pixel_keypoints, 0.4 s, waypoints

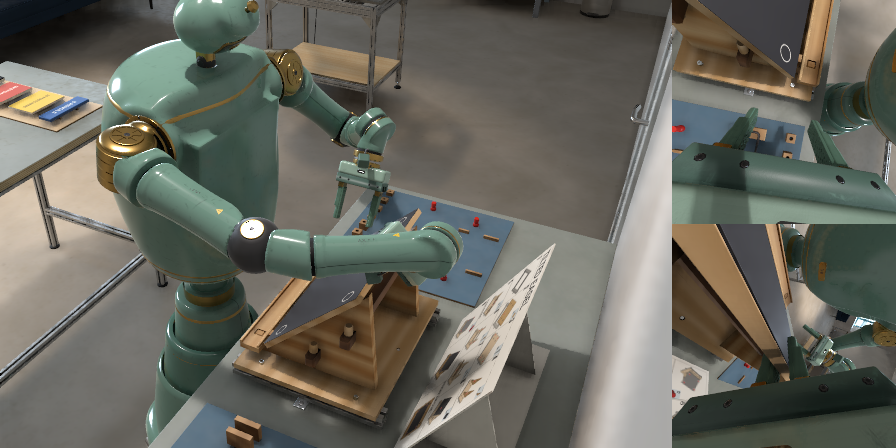R 83 62 1318, -36 10 93, -62 -77 -16, 12. L 40 -15 1607, -23 97 11, -91 -26 34, 70. Base. Camera 1037, 2 -82 -56

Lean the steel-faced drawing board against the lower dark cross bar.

R574545500547555499541543501 L529413500 B500500500
